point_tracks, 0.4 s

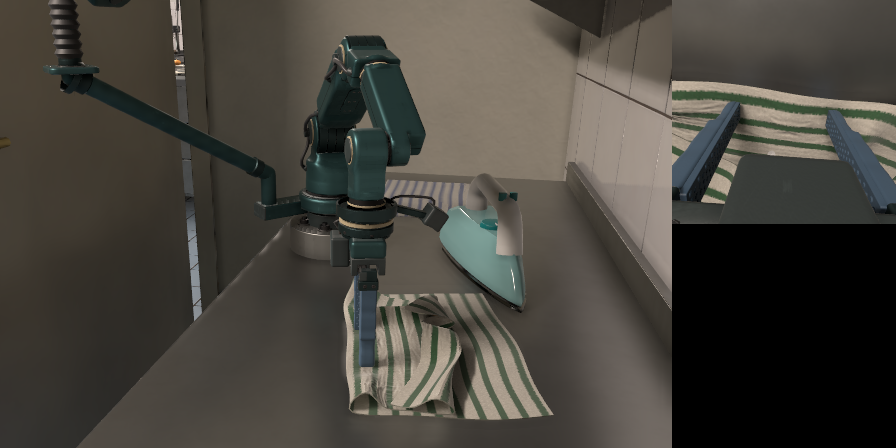R 34 138 749, 0 95 31, -4 -31 95, 79. Camera 379, 0 -95 -31
0: (364.6, 243.9, 0.712)
1: (366.1, 356.9, 0.702)
2: (359.7, 317.4, 0.796)

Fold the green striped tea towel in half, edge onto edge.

0: (332.8, 244.1, 0.714)
1: (346.5, 355.6, 0.707)
2: (320.5, 318.4, 0.796)
